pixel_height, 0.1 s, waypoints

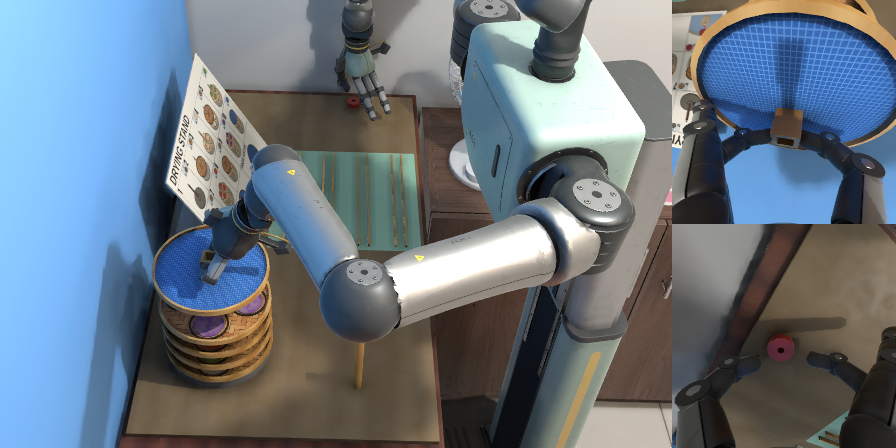R 78 1290 1744, 0 100 0, 60 0 -80, 47, tips 0 -33 129, 23 102 129, 0 31 131, -23 103 129. L -191 1077 988, -49 85 21, -16 15 -98, 25, tips 0 24 129, 23 -85 142, 0 -19 130, -23 -88 141. Camera 1332, 2 71 71, 100 -2 0

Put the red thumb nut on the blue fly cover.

R354095042500500500501t500500501i500500500m500500499r500500500 L208262244500500499486t500498500i500495496m500505498r500496497
